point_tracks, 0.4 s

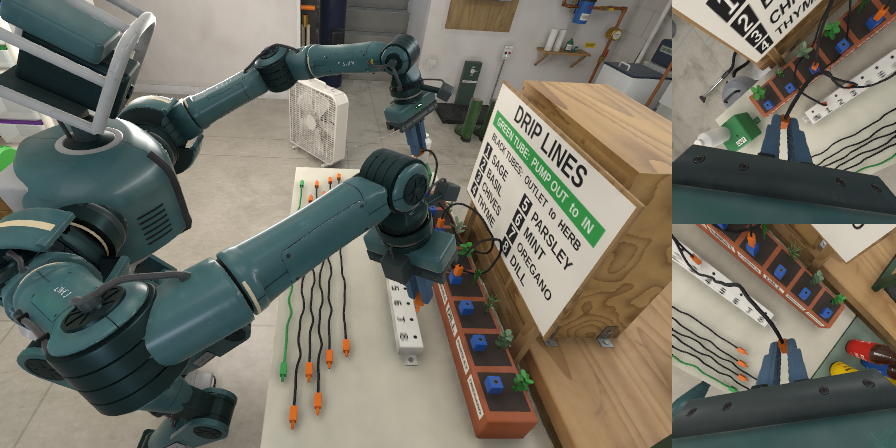R 124 100 543, 29 71 64, 77 23 -60, 11. L 188 -173 838, 30 74 61, -74 58 -33, 11. Base. Camera 1435, 6 -77 -64
0: (405.4, 234.4, 0.467)
1: (409.8, 287.1, 0.553)
2: (428.6, 294.2, 0.534)
10: (407.7, 97.3, 0.765)
11: (412.9, 150.4, 0.833)
12: (421.9, 143.5, 0.843)
base: (0.000, 0.000, 0.000)

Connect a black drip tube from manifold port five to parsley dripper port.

0: (442.8, 243.5, 0.446)
1: (458.3, 284.4, 0.535)
2: (470.3, 291.0, 0.521)
10: (397.8, 117.6, 0.701)
11: (417.7, 172.0, 0.753)
12: (422.4, 166.2, 0.763)
